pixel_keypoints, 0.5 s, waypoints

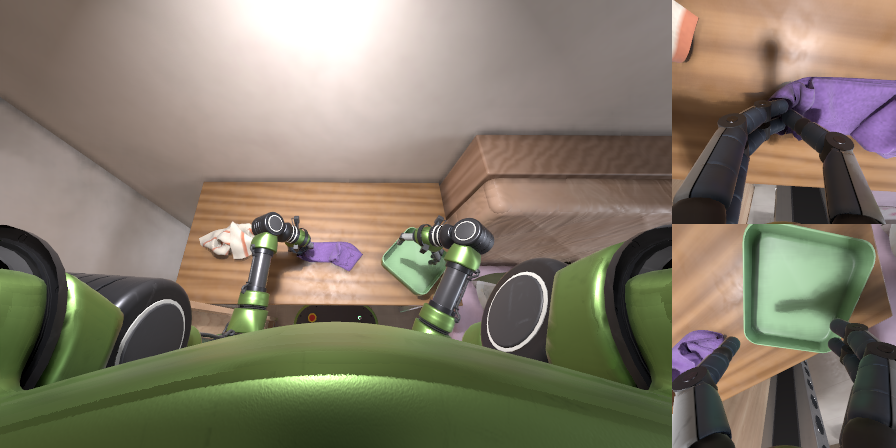R 269 89 796, 0 40 92, 87 45 -20, 100, tips 0 -59 146, 12 57 147, -12 58 147. L -132 97 915, 0 41 91, 100 0 0, 0, tips 0 6 145, 12 -4 146, -12 -5 147. Base. Head 0 66. Camera 1696, 0 -41 -91

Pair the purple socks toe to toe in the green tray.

R592519500561525501597552499t500500500i500500500m500500500 L485514426487532437478529434t500477486i500518491m500520490 E500500
